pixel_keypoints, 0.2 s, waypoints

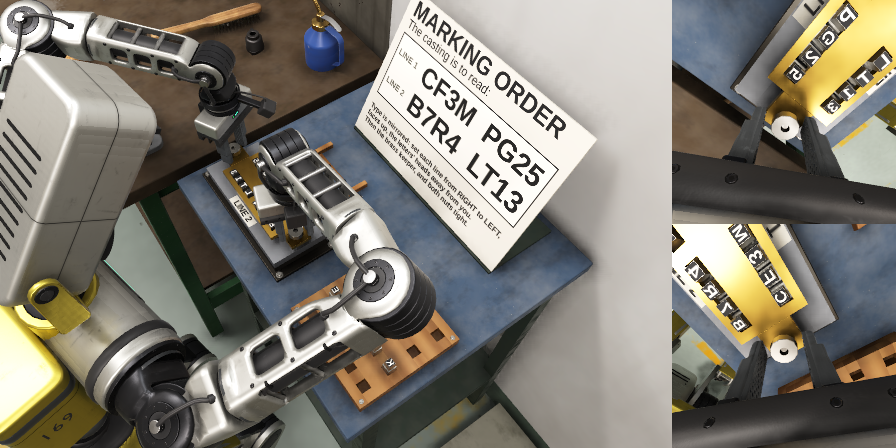R -70 11 1008, 2 53 85, 97 -22 12, 38. L -195 -144 1110, 2 53 85, -47 75 -46, 38. Base. Camera 912, -2 -53 -85

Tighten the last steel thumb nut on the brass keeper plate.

R453448500446523494472495506 L386320500395404498399368502 B500500500
